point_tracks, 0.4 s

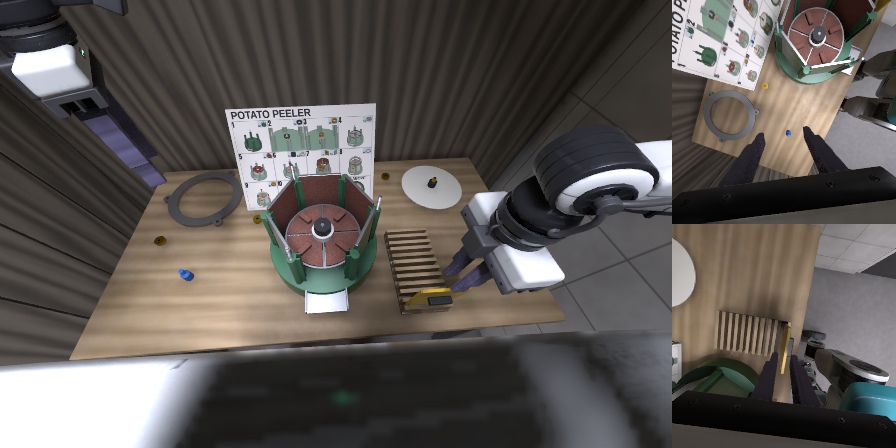R 221 100 412, 0 56 83, 9 82 -56, 22. L -312 -101 376, 0 56 83, 56 69 -46, 70. Base. Head -3 56. Camera 600, 0 -56 -83
0: (493.8, 246.2, 0.313)
1: (451.2, 266.8, 0.423)
2: (460.1, 288.7, 0.400)
10: (82.0, 86.7, 0.276)
11: (153.7, 178.8, 0.355)
12: (144.6, 148.4, 0.397)
base: (0.000, 0.000, 0.000)
head: (-0.052, 0.977)

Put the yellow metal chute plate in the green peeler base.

0: (476.4, 264.8, 0.355)
1: (442.1, 278.9, 0.466)
2: (449.1, 299.3, 0.443)
10: (82.3, 86.6, 0.276)
11: (153.8, 178.7, 0.355)
12: (144.7, 148.3, 0.397)
head: (-0.050, 0.976)
